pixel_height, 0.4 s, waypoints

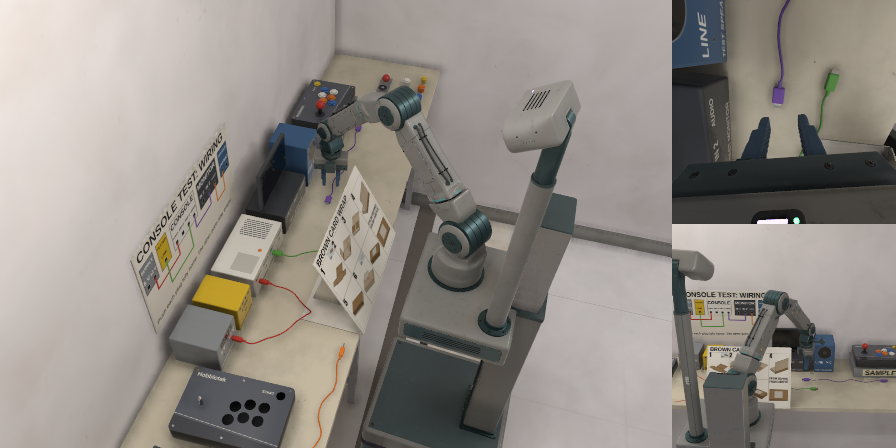R 2 1402 1544, 0 100 -1, 100 0 -7, 34. Base. Camera 1505, 1 72 69, 100 -1 0

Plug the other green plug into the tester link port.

R344179083501529500500 B500500500
